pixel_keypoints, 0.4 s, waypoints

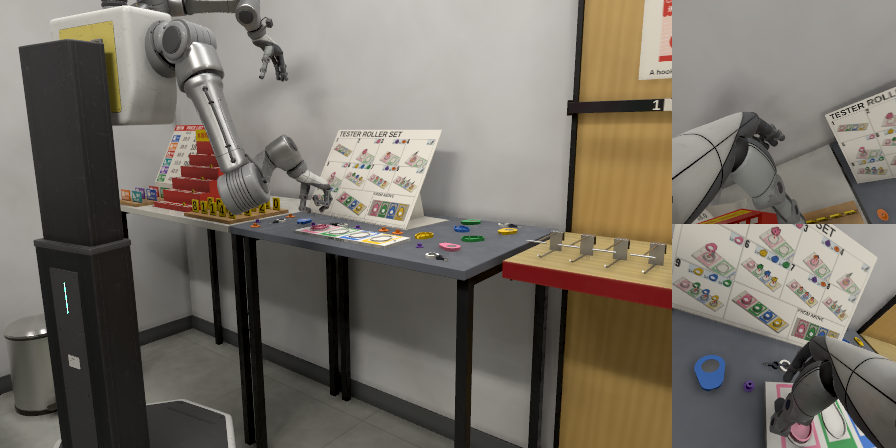R -66 -39 1703, -2 94 33, 94 -10 34, 14, tips 16 29 122, 18 72 123, 7 47 81, -11 43 71. L -222 -530 1933, 2 98 19, -51 18 -84, 104, tips 9 10 133, 25 -112 135, 7 -113 135, -11 -113 131. Base. Camera 1196, -3 -98 -19

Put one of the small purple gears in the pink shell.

R481425522474482512483479524t500501500i499500500m500500499r500500500 L436227500
